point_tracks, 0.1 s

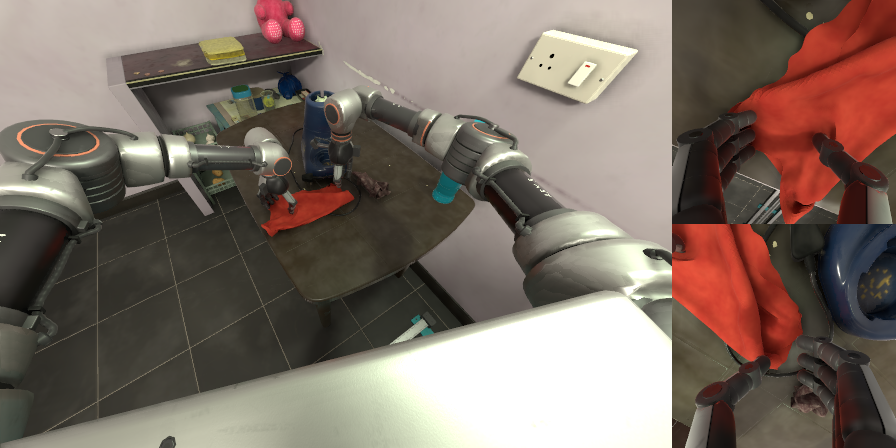R 15 -155 760, 0 59 80, 22 -79 58, 30, tips 0 -25 145, 23 23 147, 0 23 147, -23 22 146. L -188 -63 767, 0 59 81, 87 40 -29, 65, tips 0 42 145, 23 -39 146, 0 -41 146, -23 -41 146. Base. Head -12 53. Camera 597, 0 -60 -80
0: (340.1, 146.6, 0.663)
1: (337.8, 182.4, 0.745)
2: (340.9, 172.4, 0.774)
3: (0.000, -0.025, 0.145)
4: (0.023, 0.023, 0.147)
5: (0.000, 0.023, 0.147)
6: (-0.023, 0.022, 0.146)
10: (272.2, 178.2, 0.670)
11: (290.2, 209.3, 0.755)
12: (270.5, 200.0, 0.779)
13: (0.000, 0.042, 0.145)
14: (0.023, -0.039, 0.146)
15: (0.000, -0.041, 0.146)
16: (-0.023, -0.041, 0.146)
base: (0.000, 0.000, 0.000)
head: (-0.216, 0.933)

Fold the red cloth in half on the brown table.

0: (340.1, 146.6, 0.663)
1: (337.8, 182.4, 0.745)
2: (340.9, 172.4, 0.775)
6: (-0.023, 0.023, 0.146)
10: (271.4, 178.0, 0.672)
11: (290.6, 209.6, 0.755)
12: (268.7, 199.4, 0.782)
13: (0.000, 0.043, 0.144)
14: (0.023, -0.046, 0.146)
15: (0.000, -0.046, 0.145)
16: (-0.023, -0.041, 0.147)
